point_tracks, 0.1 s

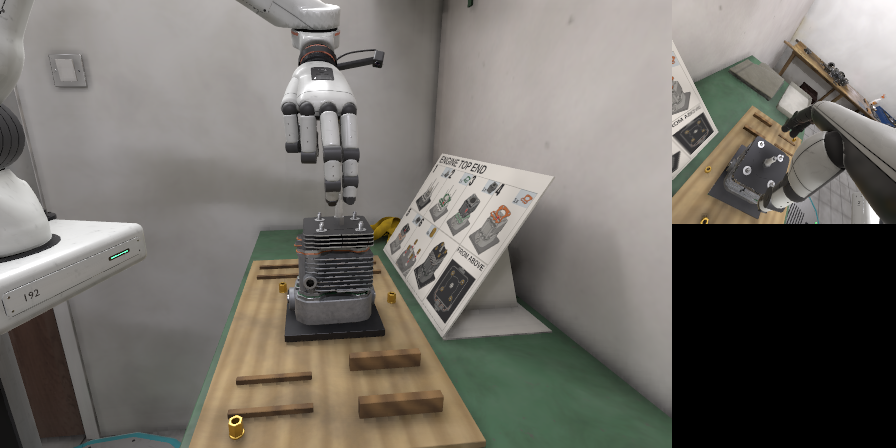R 0 -67 570, 1 96 28, 10 28 -96, 126, tips 22 -7 177, 34 140 178, 9 140 178, -14 57 94, -31 55 84. Base. Camera 1144, -1 -96 -28
0: (334.2, 103.6, 0.536)
1: (330.9, 175.0, 0.640)
2: (339.6, 190.2, 0.500)
3: (0.022, -0.007, 0.177)
4: (0.034, 0.140, 0.178)
5: (0.009, 0.140, 0.178)
6: (-0.014, 0.057, 0.094)
7: (-0.031, 0.055, 0.084)
base: (0.000, 0.000, 0.000)

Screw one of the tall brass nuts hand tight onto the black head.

0: (334.1, 100.9, 0.535)
1: (330.6, 172.9, 0.638)
2: (339.2, 187.5, 0.499)
4: (0.034, 0.139, 0.178)
7: (-0.030, 0.055, 0.084)
